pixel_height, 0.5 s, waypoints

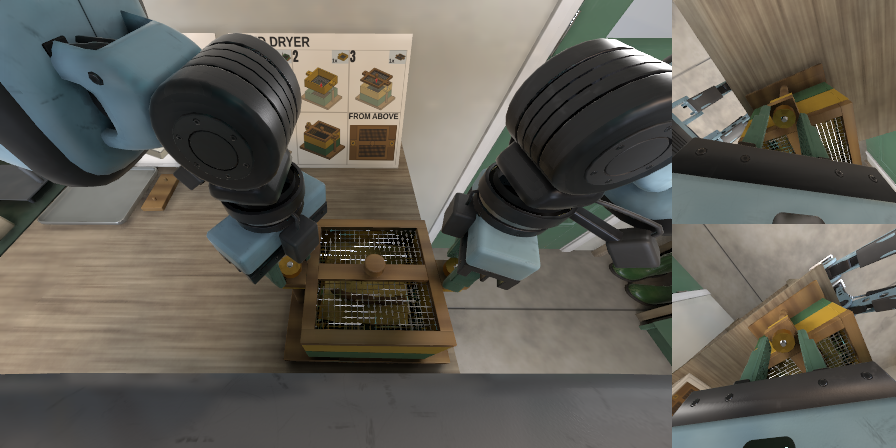R 160 291 141, 0 100 0, -37 0 -93, 39. L -61 289 143, 0 100 0, 60 0 80, 39. Base. Head 0 54. Camera 448, 0 81 59, 100 0 0

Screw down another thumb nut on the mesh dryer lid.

R455266157500500500461 L289263159500500500461
